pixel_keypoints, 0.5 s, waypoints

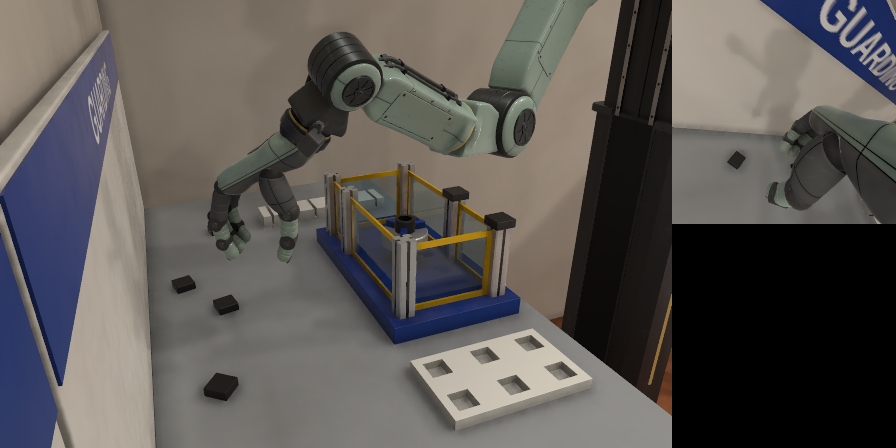R -106 32 719, 3 91 41, -96 -8 26, 53, tips 19 20 149, 27 92 150, 6 93 150, -16 92 145. Base. Camera 532, -4 -91 -41

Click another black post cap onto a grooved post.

R363535507399659504351645509t500500500i500500500r500501500 B500500500
